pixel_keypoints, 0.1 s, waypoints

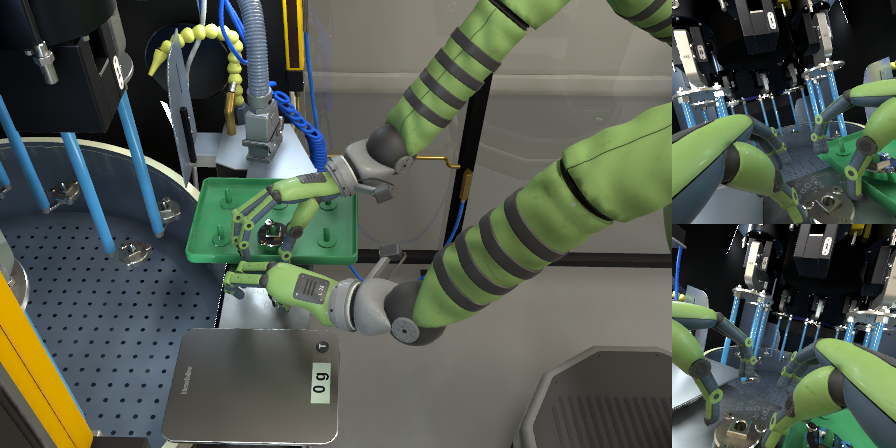R -104 49 962, -46 86 23, -83 -33 -44, 56, tips 15 5 146, 23 76 144, 6 76 144. L -101 104 905, -48 26 84, 84 42 36, 56, tips 15 -6 146, 23 -76 144, 6 -76 144. Camera 752, 0 -71 -71

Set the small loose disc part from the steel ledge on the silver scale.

R467455492452569490409546492t500500500i500500500m500499500 L466572514454611513405580512t499501500i500500500m500500500
